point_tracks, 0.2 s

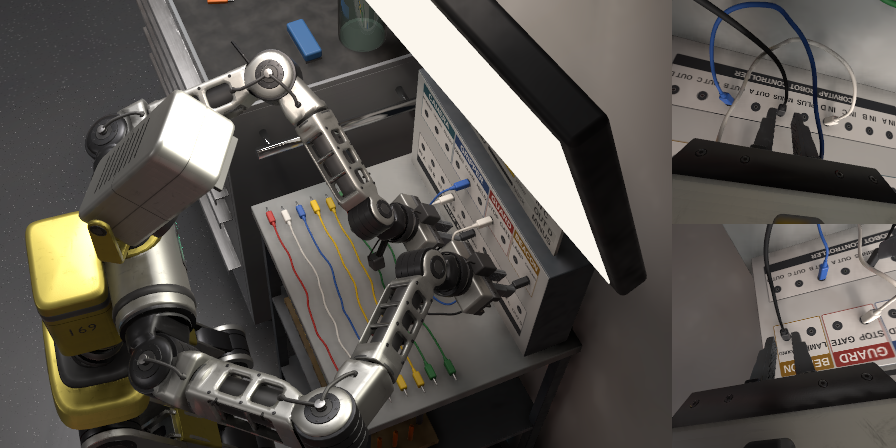R 272 97 1601, 70 14 70, -37 -77 52, 22. L 205 17 1777, 70 13 70, -38 -76 53, 22. Base. Camera 1603, -1 -56 -83
0: (456.2, 275.0, 1.517)
1: (507.1, 292.7, 1.590)
2: (495.3, 272.2, 1.612)
10: (404.5, 223.8, 1.694)
11: (442.7, 223.8, 1.788)
12: (452.9, 241.4, 1.766)
base: (0.000, 0.000, 0.000)

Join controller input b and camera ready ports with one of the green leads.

0: (432.1, 280.9, 1.506)
1: (484.9, 300.5, 1.577)
2: (474.1, 279.6, 1.600)
10: (382.5, 228.2, 1.678)
11: (420.4, 226.7, 1.776)
12: (431.2, 244.3, 1.754)
